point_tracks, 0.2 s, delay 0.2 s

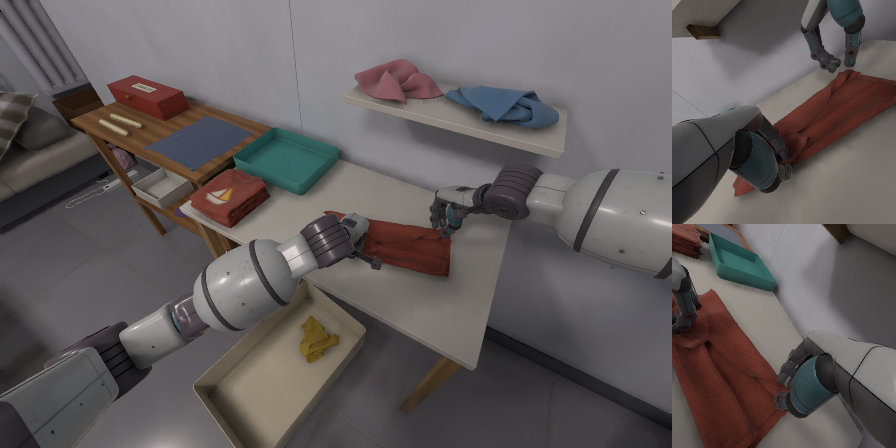R 288 9 763, 0 67 74, -22 -72 66, 15, tips 21 40 153, 30 76 155, 6 76 154. L 51 71 771, 5 56 82, -32 79 -52, 0, tips 22 -49 150, 30 -70 153, 6 -70 152. Base. Head 12 48. Camera 1382, 0 -67 -74
0: (454.8, 193.1, 0.675)
1: (443.9, 231.0, 0.752)
2: (437.9, 221.7, 0.775)
3: (0.021, 0.040, 0.153)
4: (0.030, 0.076, 0.155)
5: (0.006, 0.076, 0.154)
10: (354.0, 224.6, 0.672)
11: (352.5, 252.1, 0.765)
12: (354.6, 246.0, 0.776)
13: (0.022, -0.049, 0.150)
14: (0.030, -0.070, 0.153)
15: (0.006, -0.070, 0.152)
base: (0.000, 0.000, 0.000)
head: (0.209, 0.837)

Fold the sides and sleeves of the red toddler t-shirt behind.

0: (454.7, 193.2, 0.675)
1: (443.9, 231.0, 0.752)
2: (437.9, 221.7, 0.775)
3: (0.021, 0.041, 0.153)
4: (0.030, 0.075, 0.154)
5: (0.005, 0.076, 0.154)
10: (353.3, 226.0, 0.672)
11: (351.6, 253.8, 0.765)
12: (353.7, 247.8, 0.776)
13: (0.025, -0.074, 0.140)
14: (0.029, -0.050, 0.145)
15: (0.007, -0.062, 0.149)
head: (0.209, 0.838)
